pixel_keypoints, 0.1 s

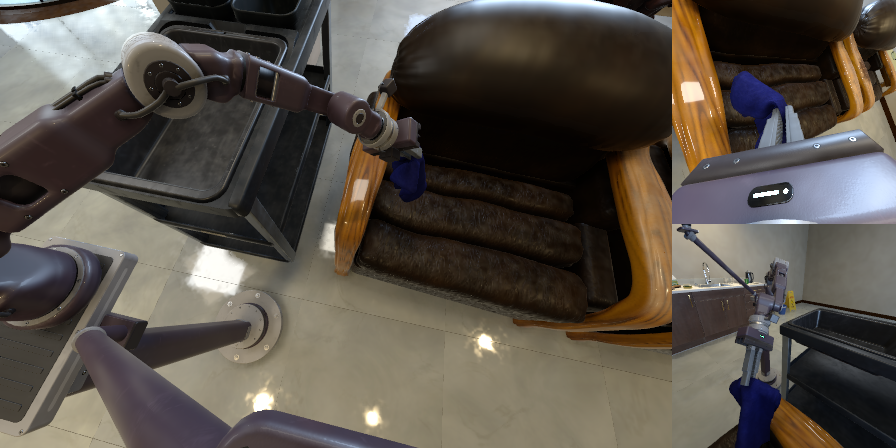R 196 -178 564, 68 3 73, 73 5 -68, 9. Camera 1360, 0 -36 -93

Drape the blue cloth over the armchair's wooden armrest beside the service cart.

R546395604565413581572411592
